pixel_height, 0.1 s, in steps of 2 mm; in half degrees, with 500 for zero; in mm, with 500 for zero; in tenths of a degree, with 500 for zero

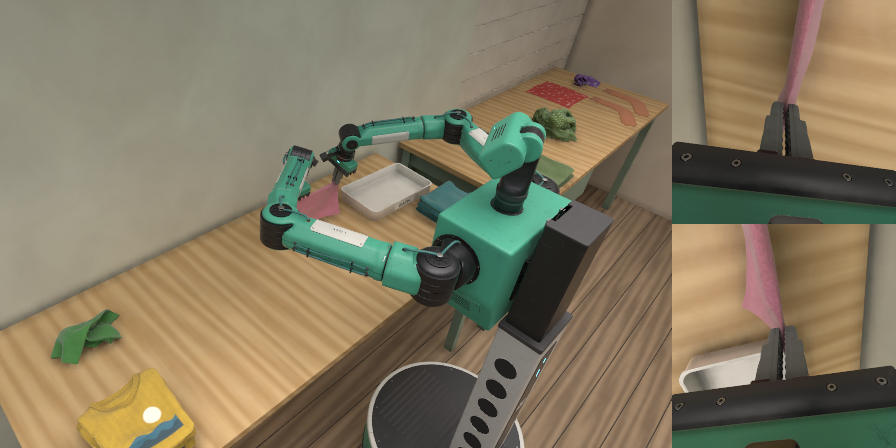R 65 1007 1529, -17 97 17, -68 -24 69, 4. L -95 1007 1370, -16 97 17, 68 23 -69, 4. Base. Camera 1946, 4 62 78, 100 -6 0

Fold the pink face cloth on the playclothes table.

R337181471511500511497 L291204471511500511497 B500500500
